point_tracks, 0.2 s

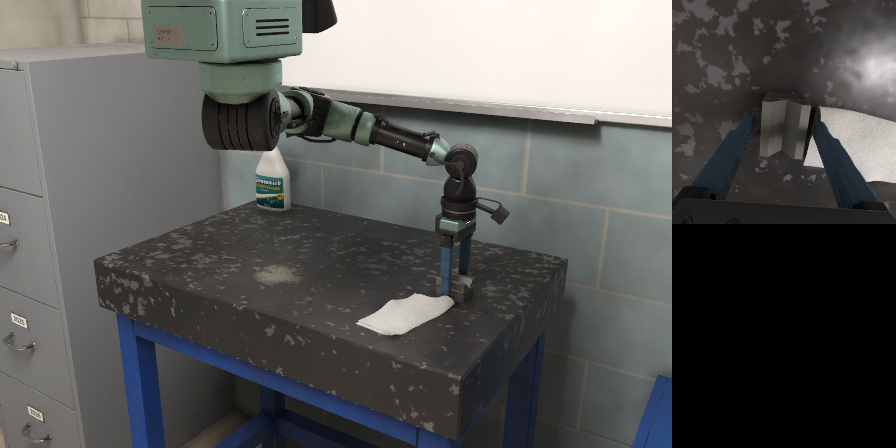R 232 114 1281, 0 95 32, -59 26 -76, 64. Camera 552, 0 -95 -32
0: (457.0, 223.1, 1.242)
1: (463.1, 274.2, 1.313)
2: (443.7, 288.4, 1.249)

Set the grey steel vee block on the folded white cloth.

0: (456.8, 225.6, 1.244)
1: (462.9, 276.5, 1.315)
2: (443.6, 290.8, 1.250)
